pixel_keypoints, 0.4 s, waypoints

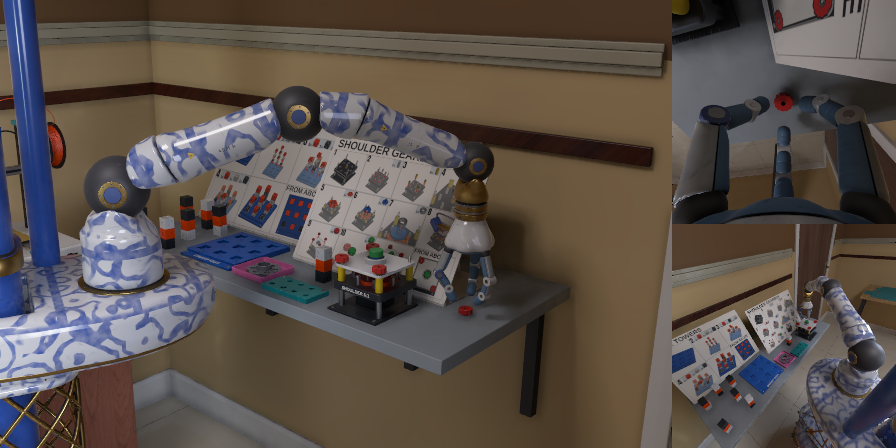R 247 131 1464, 0 96 28, 99 -3 10, 39, tips 0 -27 147, 24 14 147, -24 14 147. Base. Camera 583, 0 -96 -28

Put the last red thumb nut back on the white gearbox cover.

R631529506614620506641619505t500504500i496498499m503499500 B500500500
